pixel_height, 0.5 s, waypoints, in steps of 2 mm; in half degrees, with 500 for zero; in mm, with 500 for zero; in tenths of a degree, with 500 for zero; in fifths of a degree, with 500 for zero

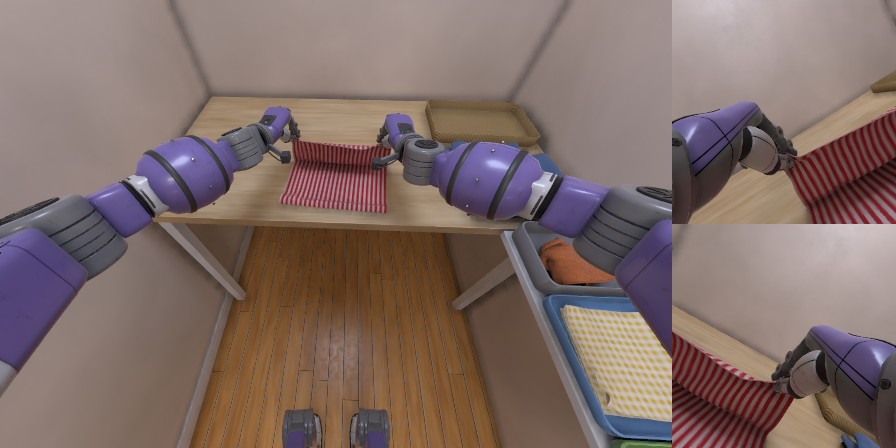R 127 393 557, -12 80 59, 2 -59 81, 0, tips 16 41 125, 25 51 126, 4 48 126, -10 43 56. L -118 394 585, 21 81 55, -15 59 -80, 0, tips 15 -41 125, 26 -50 126, 9 -52 127, -10 -43 55. Base. Head 0 54. Camera 1315, 0 81 58, 100 0 0

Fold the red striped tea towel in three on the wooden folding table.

R381152451507500500500t501520492i496489496m501490494r500499500 L292146451507500499500t501480492i496509496m497511494r500501500 B500500500 E500500
